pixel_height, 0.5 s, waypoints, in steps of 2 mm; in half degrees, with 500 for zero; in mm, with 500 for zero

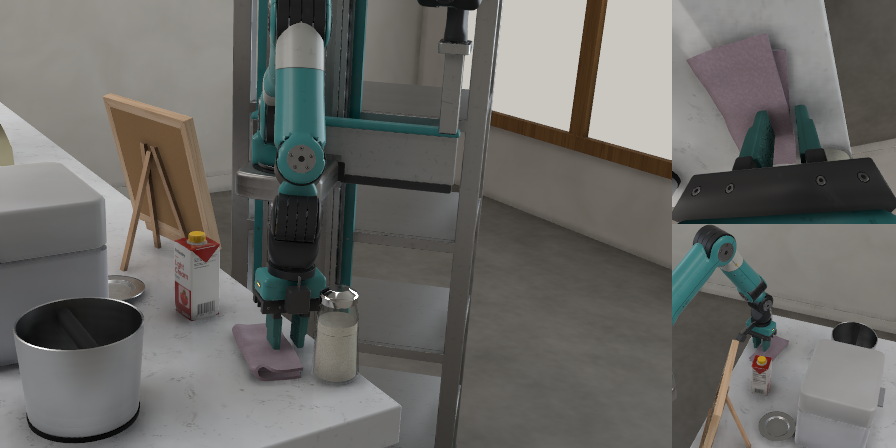R -47 580 1183, -5 100 -2, 94 5 35, 26. Camera 1524, 2 32 95, 100 -5 0

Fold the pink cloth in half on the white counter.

R280337471500500500482
